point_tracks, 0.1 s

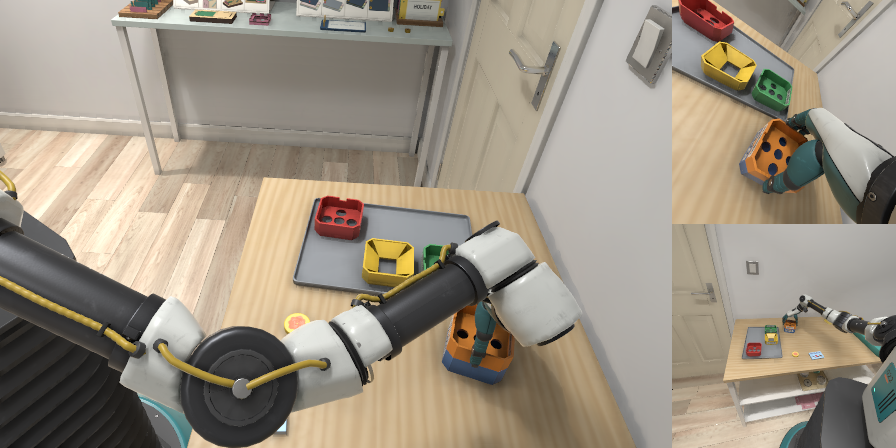R 220 163 696, -6 74 67, 31 -62 72, 89, tips 15 -4 125, 21 101 126, 4 98 126, -13 98 122, -28 105 101. Base. Camera 632, 4 -75 -66
0: (502.6, 278.0, 0.616)
1: (475.3, 359.2, 0.657)
2: (481.2, 302.8, 0.735)
3: (0.015, -0.004, 0.125)
4: (0.021, 0.101, 0.126)
5: (0.004, 0.098, 0.126)
6: (-0.013, 0.098, 0.122)
7: (-0.028, 0.105, 0.101)
base: (0.000, 0.000, 0.000)

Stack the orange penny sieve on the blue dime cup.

0: (502.5, 278.2, 0.616)
1: (475.1, 360.4, 0.656)
2: (481.2, 302.4, 0.736)
3: (0.015, -0.007, 0.124)
4: (0.021, 0.103, 0.125)
5: (0.004, 0.101, 0.126)
6: (-0.013, 0.101, 0.122)
7: (-0.028, 0.108, 0.099)
